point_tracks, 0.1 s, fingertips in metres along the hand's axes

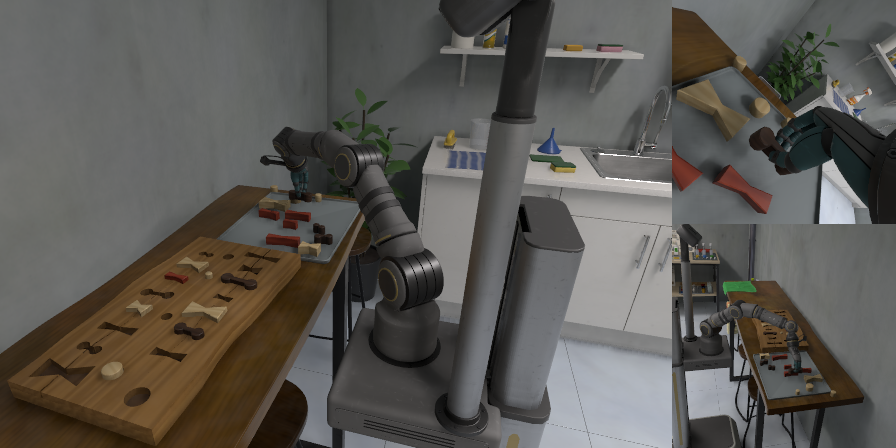R -110 -95 1364, -1 90 43, 32 -41 85, 6, tips 13 30 104, 20 49 105, 6 48 105. Base. Camera 580, 1 -90 -43
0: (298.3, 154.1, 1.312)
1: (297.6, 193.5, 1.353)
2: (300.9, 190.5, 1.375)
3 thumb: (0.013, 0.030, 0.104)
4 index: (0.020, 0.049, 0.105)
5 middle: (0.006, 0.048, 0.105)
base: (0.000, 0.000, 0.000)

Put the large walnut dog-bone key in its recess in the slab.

0: (285.0, 154.3, 1.253)
1: (284.7, 195.0, 1.297)
2: (287.4, 192.6, 1.314)
3 thumb: (0.015, 0.044, 0.098)
4 index: (0.019, 0.041, 0.102)
5 middle: (0.005, 0.041, 0.101)
